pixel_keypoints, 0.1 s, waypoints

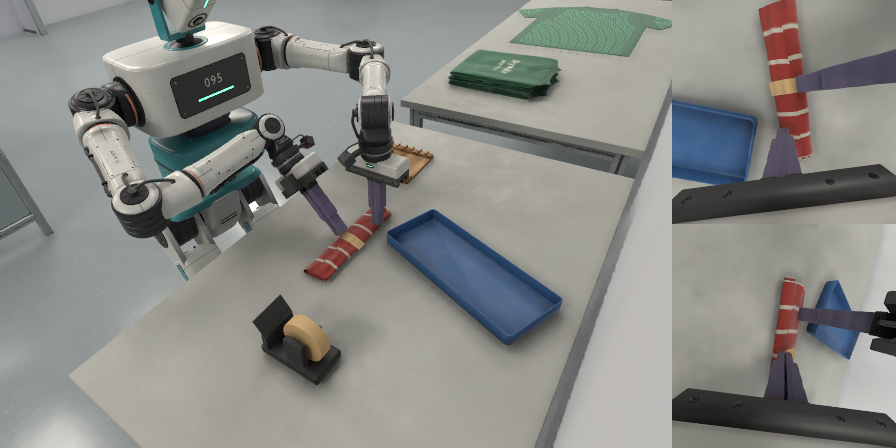R 7 9 977, 59 80 13, 54 -27 -80, 1. L 95 -14 1006, 8 77 64, -80 -33 51, 0. Base. Camera 659, -8 -77 -63

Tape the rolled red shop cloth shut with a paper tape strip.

R470442503500508501504506506 L540424502537488501544492501 B500500500
